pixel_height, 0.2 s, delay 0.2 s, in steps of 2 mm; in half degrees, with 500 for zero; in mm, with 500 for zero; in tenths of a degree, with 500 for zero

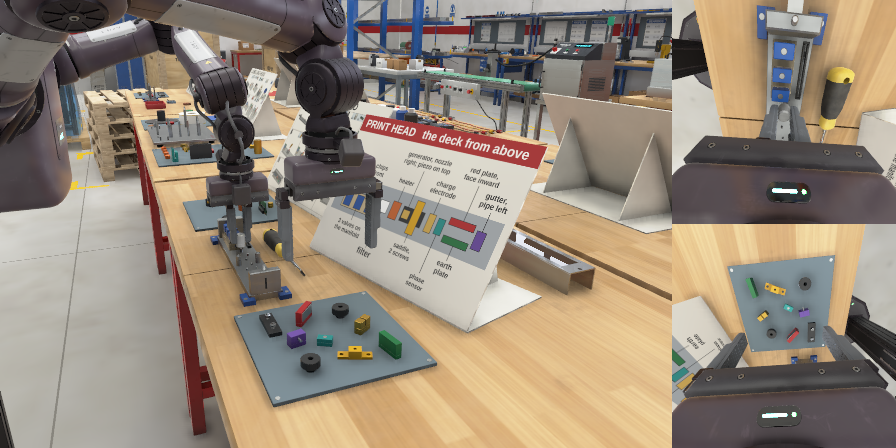R -8 272 675, 0 100 0, -93 0 -37, 110. L -190 382 993, 0 100 0, 93 0 38, 16. Base. Camera 1329, 0 34 94, 100 0 0

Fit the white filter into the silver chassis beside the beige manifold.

R329243528 L240237471500500500484 B500500500
